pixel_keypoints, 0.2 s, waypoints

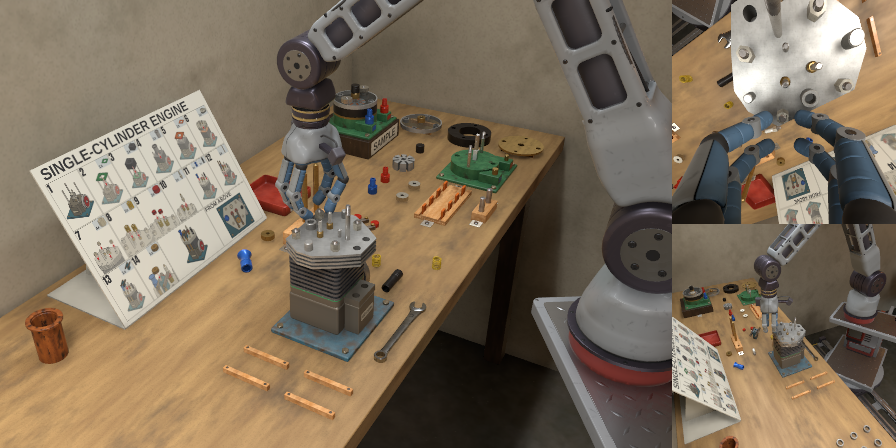R -38 -32 1162, 0 85 52, -84 28 -46, 23, tips 18 -20 146, 18 20 147, -18 19 147, -18 -19 146. Base. Camera 761, 0 -86 -52

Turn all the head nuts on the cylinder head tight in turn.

R476374500486467499467477502t500504500i500496500m500496500r500504500 B500500500
